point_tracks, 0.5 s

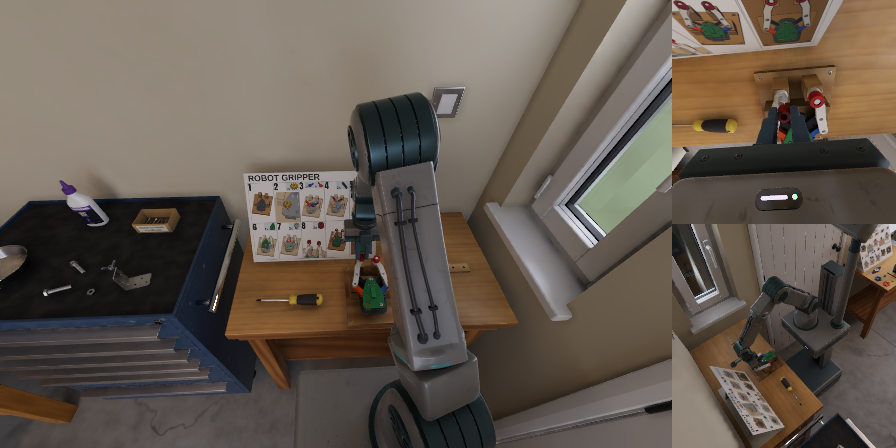R 79 94 819, 1 80 60, 100 -3 3, 16. Base. Camera 770, 0 -68 -73
0: (363.3, 222.2, 0.747)
1: (355.1, 254.1, 0.818)
2: (367.0, 253.6, 0.819)
base: (0.000, 0.000, 0.000)

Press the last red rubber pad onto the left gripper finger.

0: (361.8, 220.7, 0.750)
1: (356.4, 252.4, 0.822)
2: (362.9, 252.2, 0.823)
